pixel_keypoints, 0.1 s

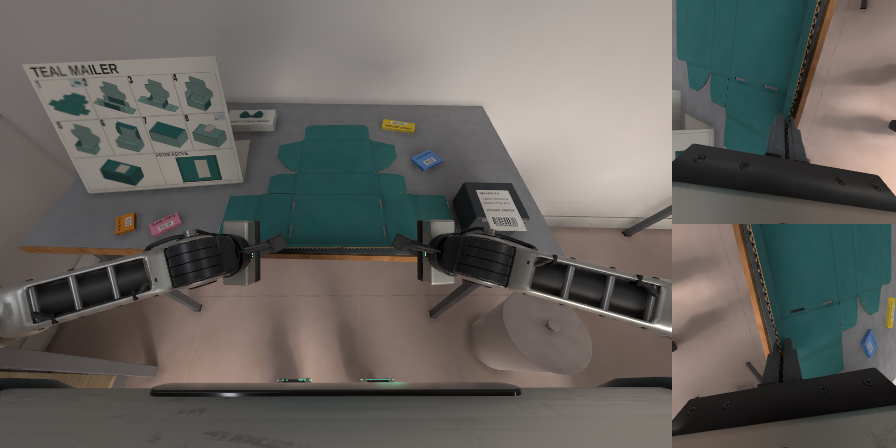R 162 48 538, -18 0 98, -1 -100 0, 2. L -151 50 536, 17 0 99, 0 100 0, 2. Base. Head 0 56. Camera 519, 0 -56 -83

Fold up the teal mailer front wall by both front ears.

R605522504572532499572522503 L399523506429534501429523505
